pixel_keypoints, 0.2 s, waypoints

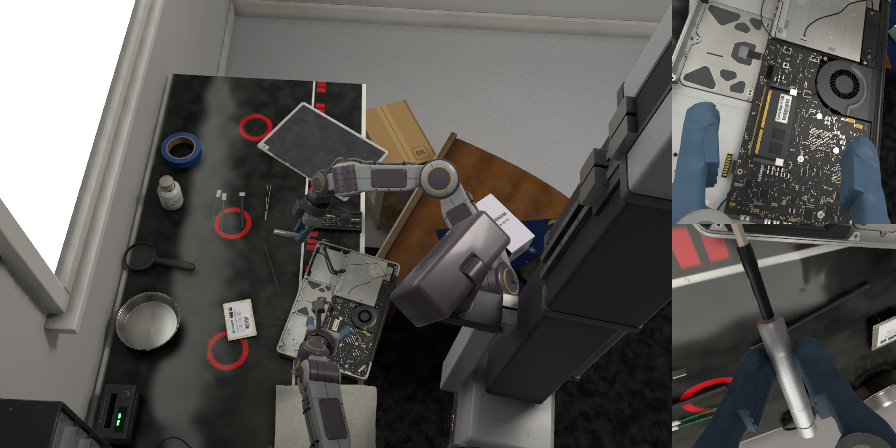R -90 24 1627, -40 68 61, 16 71 -69, 12. L -18 237 1482, 18 -21 96, 96 26 -12, 72. Base. Camera 1491, 4 -53 -85

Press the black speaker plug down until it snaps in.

R470454511460495518459504524 L481683500510661500472644500 B500500500
